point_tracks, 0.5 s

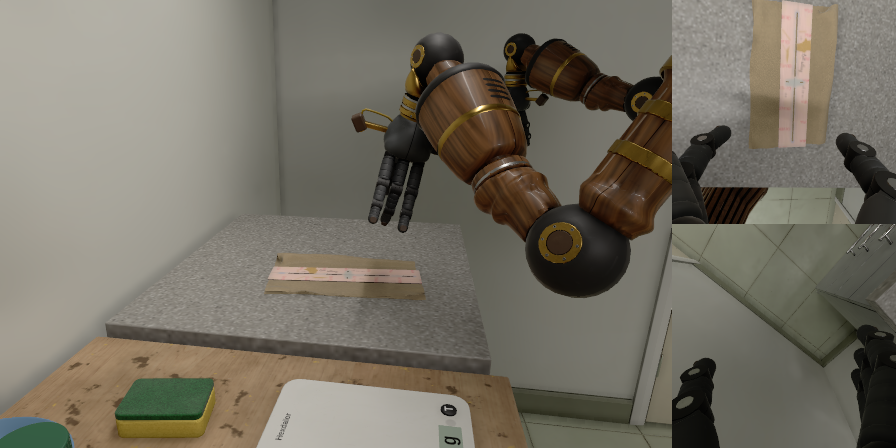R 459 -214 1260, 0 95 31, -82 18 -55, 126, tips 0 -75 145, 23 74 147, 0 74 147, -23 74 147. L 87 -40 801, -26 85 47, 11 -45 89, 99, tips 0 59 145, 23 -102 129, 0 -58 147, -23 -102 130. Camera 373, 0 -95 -31
0: (513.4, 95.4, 1.223)
1: (524.9, 139.9, 1.300)
2: (490.7, 144.7, 1.221)
3: (0.000, -0.075, 0.145)
4: (0.023, 0.074, 0.147)
5: (0.000, 0.074, 0.147)
6: (-0.023, 0.074, 0.147)
10: (410.1, 132.5, 0.745)
11: (387.2, 185.7, 0.853)
12: (385.8, 214.6, 0.748)
13: (0.000, 0.059, 0.145)
14: (0.023, -0.102, 0.129)
15: (0.000, -0.058, 0.147)
16: (-0.023, -0.102, 0.130)

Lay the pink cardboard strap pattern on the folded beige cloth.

done
